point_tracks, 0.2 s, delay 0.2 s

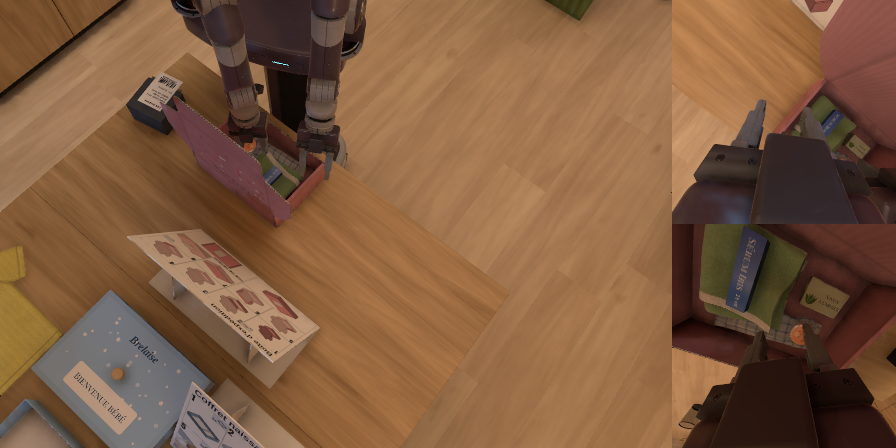R -225 -215 1433, -1 41 91, -100 -8 2, 52. L -51 -130 1302, -10 78 62, -99 -15 3, 50. Base. Camera 1355, 4 -37 -93
0: (246.0, 117.7, 1.324)
1: (265.3, 144.7, 1.433)
2: (239.1, 142.6, 1.434)
10: (318.2, 126.9, 1.227)
11: (300.1, 168.1, 1.303)
12: (328.2, 172.4, 1.301)
base: (0.000, 0.000, 0.000)

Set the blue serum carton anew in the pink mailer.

0: (255.0, 129.0, 1.313)
1: (272.1, 157.7, 1.420)
2: (247.7, 149.0, 1.428)
10: (318.2, 127.0, 1.227)
11: (300.0, 168.2, 1.303)
12: (328.1, 172.5, 1.301)
